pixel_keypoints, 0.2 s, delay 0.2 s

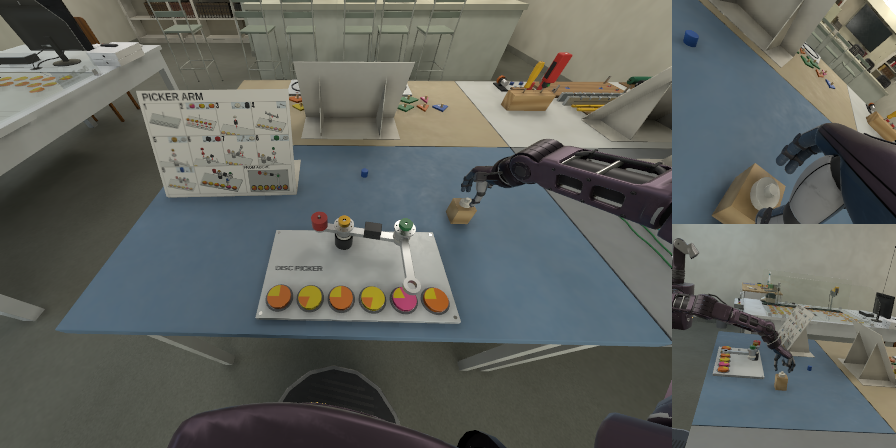R 361 -77 605, 0 63 77, 8 -77 63, 44, tips 12 11 105, 20 67 105, 5 67 105, -8 34 56, -18 33 50. Base. Camera 512, 0 -63 -78

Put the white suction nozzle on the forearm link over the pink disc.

R652410528631474533626454516t500508500i500490500m500491500r500500499l501499500 B500500500
